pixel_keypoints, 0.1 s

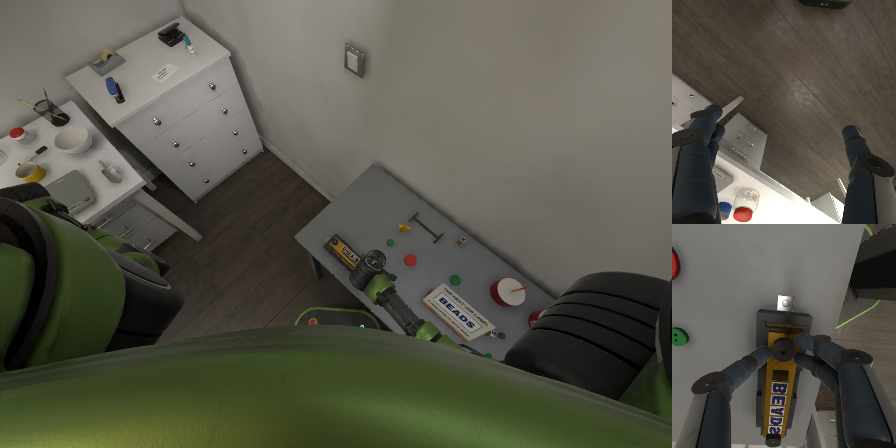R 121 175 969, 0 41 91, -54 77 -34, 25, tips 0 -23 145, 12 20 146, -12 18 146. L -721 99 790, 0 39 92, -8 92 -39, 126, tips 0 75 145, 12 -74 147, -12 -74 147. Base. Camera 1029, 0 -39 -92

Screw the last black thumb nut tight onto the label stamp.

R536558499532564499532577501t500504501i500497501m500497501 L218529500246585500267514500
